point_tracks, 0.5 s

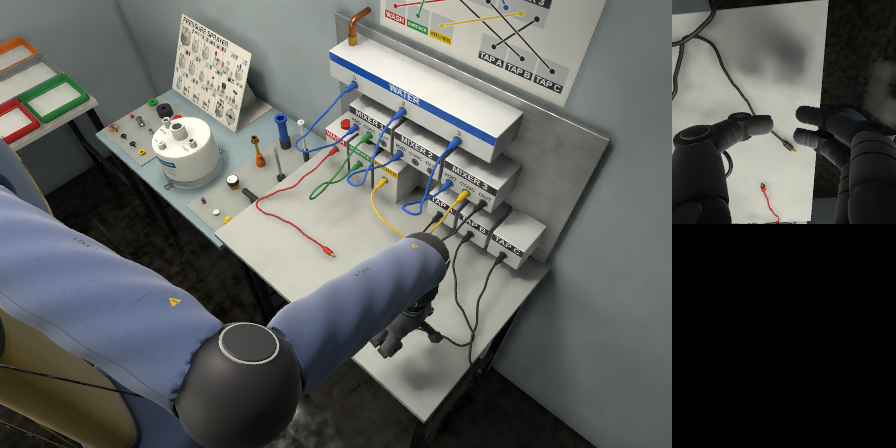R 147 254 1106, 0 54 84, -79 52 -34, 24, tips 0 -24 158, 15 23 160, -15 23 161. Base. Camera 1961, -6 -60 -80
0: (406.3, 314.2, 1.004)
1: (406.7, 328.5, 1.113)
2: (392.4, 340.1, 1.098)
3: (0.000, -0.024, 0.158)
4: (0.015, 0.023, 0.160)
5: (-0.015, 0.023, 0.161)
base: (0.000, 0.000, 0.000)

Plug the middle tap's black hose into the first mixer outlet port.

0: (385.7, 313.4, 1.034)
1: (384.2, 326.4, 1.144)
2: (374.6, 341.4, 1.123)
5: (-0.015, 0.023, 0.160)
